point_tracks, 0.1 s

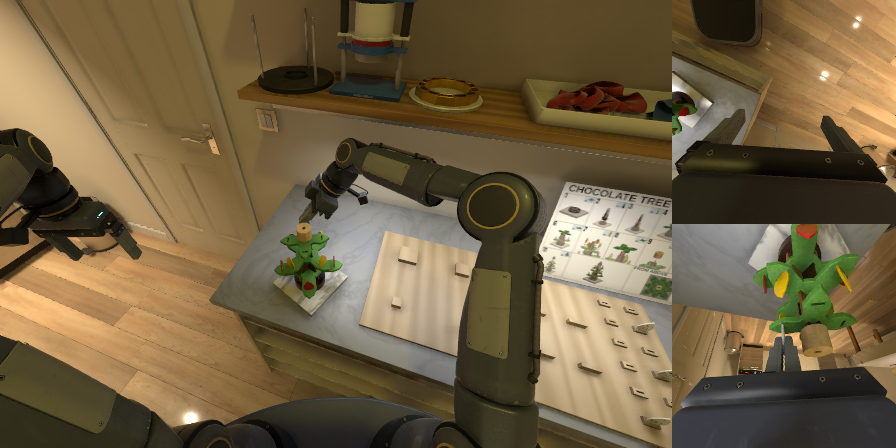R -85 -13 698, -58 61 55, 9 71 -70, 2. L -474 60 535, 0 70 71, -100 2 -2, 110. Base. Camera 1586, 0 -70 -71
0: (328.4, 187.8, 0.632)
1: (303.2, 215.4, 0.706)
2: (303.2, 221.2, 0.690)
10: (60.6, 208.6, 0.450)
11: (72.0, 252.7, 0.534)
12: (136.3, 251.5, 0.536)
base: (0.000, 0.000, 0.000)

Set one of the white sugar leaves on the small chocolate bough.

0: (328.4, 187.9, 0.632)
1: (303.2, 214.5, 0.709)
2: (303.2, 222.4, 0.688)
10: (60.6, 208.6, 0.450)
11: (71.9, 252.7, 0.534)
12: (136.3, 251.5, 0.536)
